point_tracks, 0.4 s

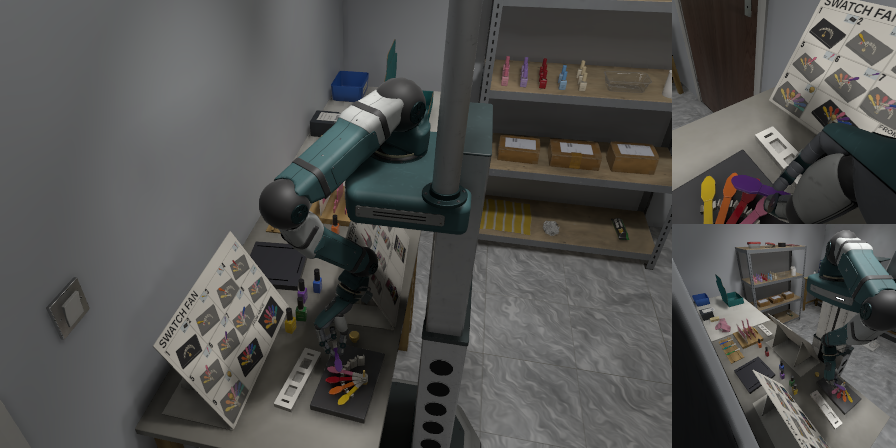R 1 319 1394, 22 96 18, -98 22 3, 0, tips 16 38 124, 16 58 125, 7 45 63. Base. Camera 1193, -3 -80 -60
0: (324.7, 305.4, 1.372)
1: (339.3, 349.2, 1.394)
2: (331.5, 350.8, 1.394)
3: (0.016, 0.038, 0.124)
4: (0.016, 0.058, 0.125)
5: (0.007, 0.045, 0.063)
base: (0.000, 0.000, 0.000)

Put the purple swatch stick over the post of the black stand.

0: (346.7, 319.6, 1.345)
1: (364.3, 365.3, 1.351)
2: (356.7, 368.1, 1.347)
3: (0.017, 0.052, 0.119)
4: (0.018, 0.045, 0.120)
